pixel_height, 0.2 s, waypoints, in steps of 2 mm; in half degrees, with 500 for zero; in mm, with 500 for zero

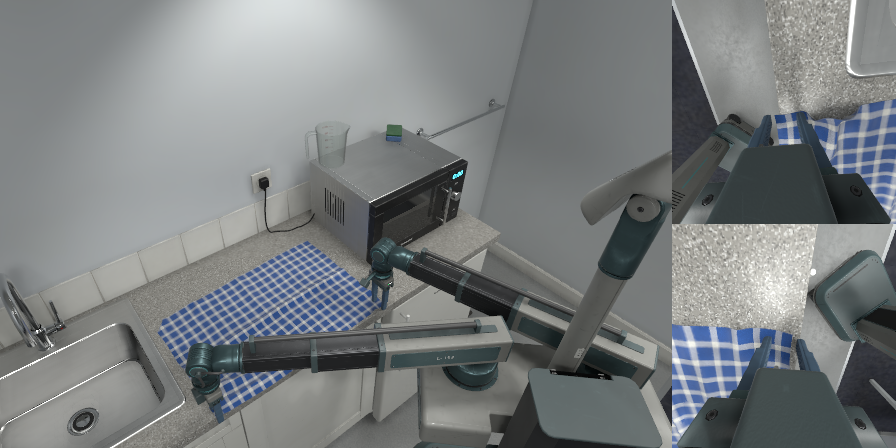R 154 1183 1055, 1 100 0, 62 0 -79, 36. L -323 1183 656, 0 100 0, -61 0 79, 36. Camera 2107, 0 62 78, 100 0 0

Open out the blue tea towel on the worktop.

R378301462 L214409462500500500501
